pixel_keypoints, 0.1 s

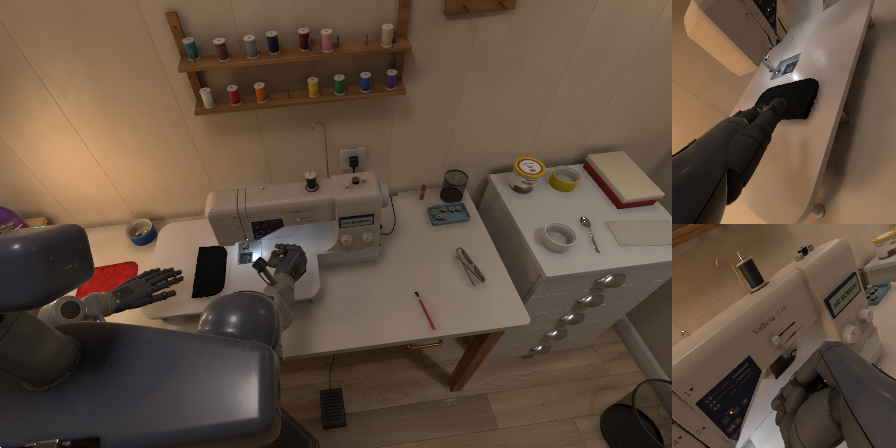R -155 64 1005, -51 -30 80, 80 -50 33, 0, tips 21 44 80, 17 46 124, 6 43 74, -10 40 66, -22 39 59. L -494 226 1016, 9 51 85, -60 71 -36, 29, tips 56 -104 74, 27 -144 97, 4 -153 101, -18 -145 98, -40 -123 85. Base. Camera 1749, -4 -64 -77

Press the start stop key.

R452566521432537516438533516t500500500i500501501m500500500r500500500l500500500 L295598500314631502326613499t500500500i500501501m500500500r500500500l500500500 B500500500
